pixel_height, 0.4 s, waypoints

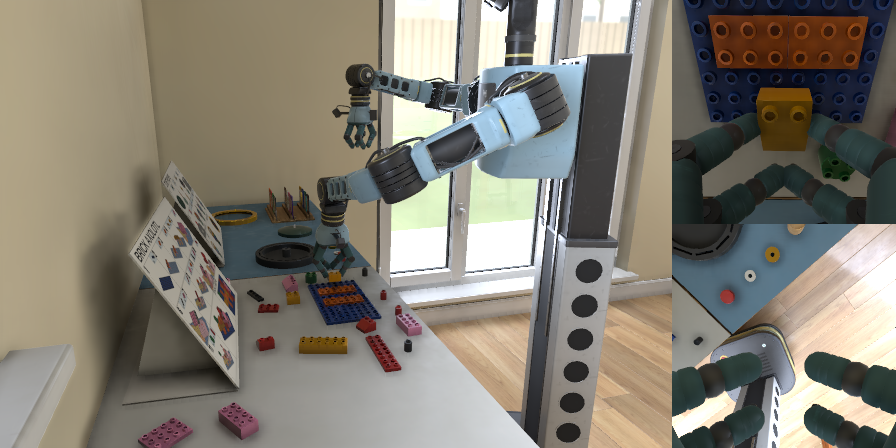R 72 194 1531, 0 100 0, 43 0 90, 22, tips 19 -19 109, 19 19 109, -19 20 109, -19 -20 109. L -17 466 1234, -3 99 13, -97 0 -24, 25, tips 19 21 130, 19 -21 130, -19 -5 126, -19 5 126. Base. Camera 511, 0 27 96, 100 1 0

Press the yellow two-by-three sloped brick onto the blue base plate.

R359150317500500500501t500500500m500500500r500500500 L331271037500500500485t500478491i500535482m500517490r500483490 B500500500
